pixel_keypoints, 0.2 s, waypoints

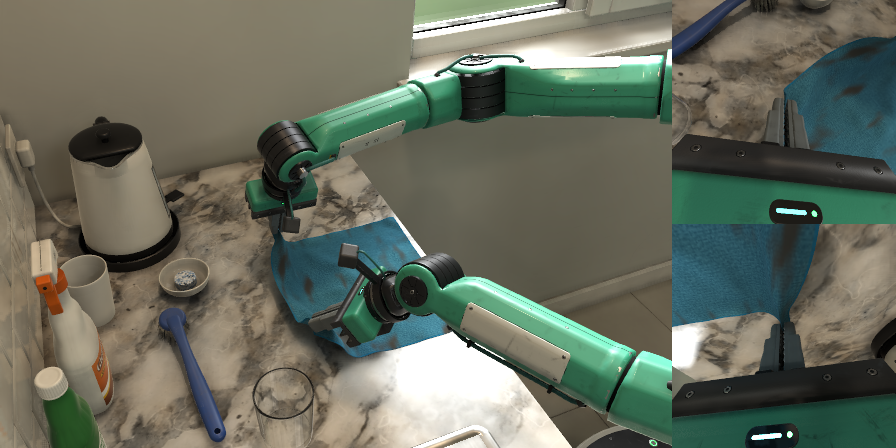R -104 2 1150, -15 54 83, -93 22 -30, 3. L -24 145 969, -70 33 64, 40 -57 72, 3. Camera 1697, 0 -78 -63

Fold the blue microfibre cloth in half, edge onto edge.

R452433496450491496441494497 L547607489492628494487640497
